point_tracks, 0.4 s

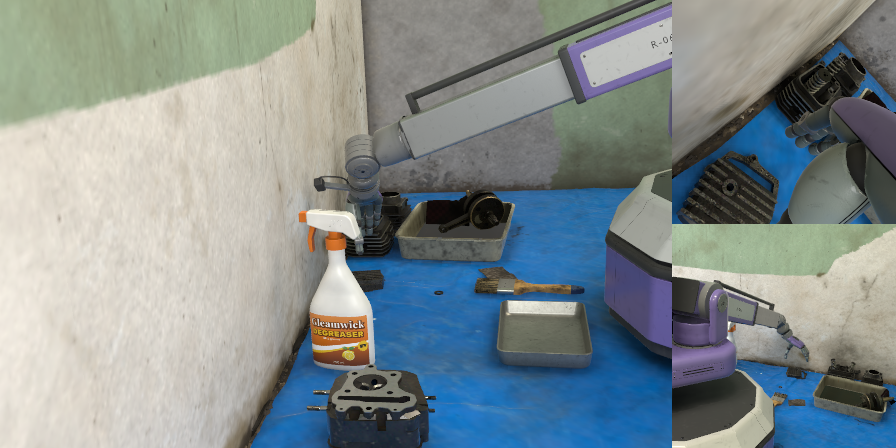R 47 33 1631, 7 96 28, -2 -28 96, 93, tips 15 -10 122, 21 103 119, 4 105 123, -13 105 119, -28 102 98. Camera 591, -7 -96 -28
0: (353.7, 183.5, 1.597)
1: (358.4, 246.9, 1.576)
2: (356.0, 230.9, 1.685)
3: (0.015, -0.010, 0.122)
4: (0.021, 0.103, 0.119)
5: (0.004, 0.105, 0.123)
6: (-0.013, 0.105, 0.119)
7: (-0.028, 0.102, 0.098)

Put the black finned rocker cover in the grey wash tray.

0: (357.2, 205.2, 1.605)
1: (362.1, 268.6, 1.583)
2: (358.8, 251.5, 1.692)
